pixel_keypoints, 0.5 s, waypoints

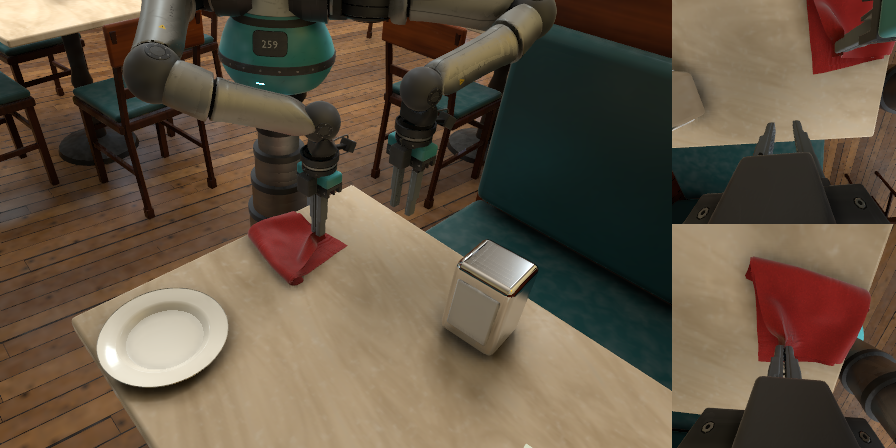R -35 8 1012, -3 79 61, -71 -45 54, 2. L 125 -37 970, -5 79 62, -69 -48 55, 25. Camera 1429, 5 -78 -62

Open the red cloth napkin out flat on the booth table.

R404385460430467461426464460 L497423540486492537502508539
